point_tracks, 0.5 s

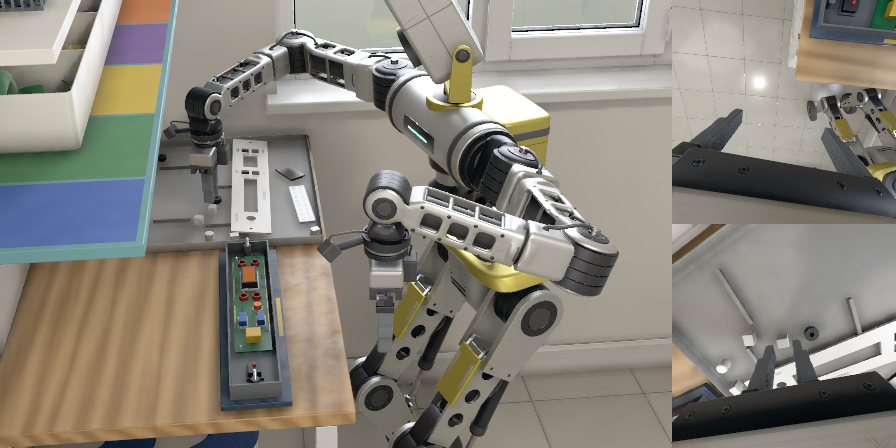R -268 -66 2138, 1 86 51, 15 -50 85, 25. L 73 143 1489, 1 86 51, 4 -51 86, 110. Base. Camera 1075, -1 -86 -51
0: (205.9, 141.7, 2.078)
1: (207.3, 197.2, 2.119)
2: (212.7, 187.3, 2.157)
10: (385.1, 250.4, 1.428)
11: (383.4, 293.8, 1.545)
12: (383.9, 345.1, 1.433)
base: (0.000, 0.000, 0.000)

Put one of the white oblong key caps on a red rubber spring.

0: (206.2, 144.3, 2.079)
1: (207.4, 199.8, 2.121)
2: (212.8, 189.8, 2.159)
10: (385.5, 250.6, 1.428)
11: (383.7, 294.0, 1.545)
12: (384.3, 345.4, 1.433)
